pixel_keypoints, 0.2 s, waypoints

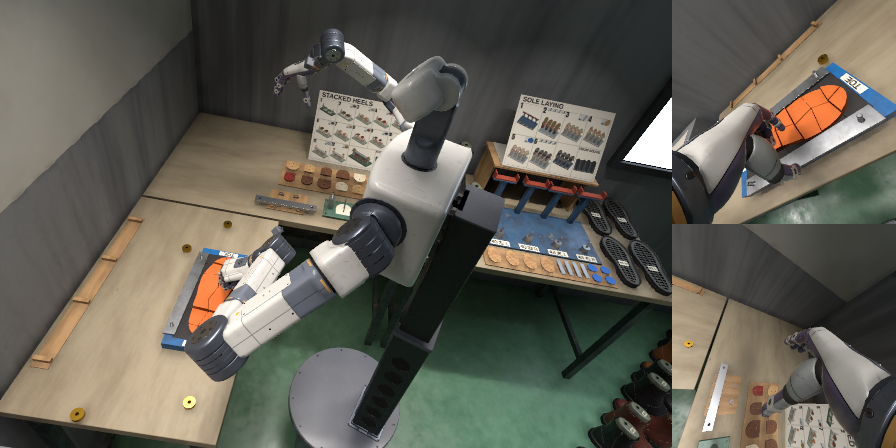R -141 -406 1329, -16 72 68, -89 -41 22, 96, tips 15 -12 123, 21 106 124, 4 106 125, -13 107 122, -28 104 102. L -291 178 1192, -21 72 66, 97 22 7, 40, tips 15 -9 124, 15 -85 126, 6 -43 75, -10 -40 66, -21 -39 60. Camera 1066, 16 -72 -68

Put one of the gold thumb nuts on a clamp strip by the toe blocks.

R459257500 L394536511400581509384575512t500494500i500507500m500500500r500499500l501500500
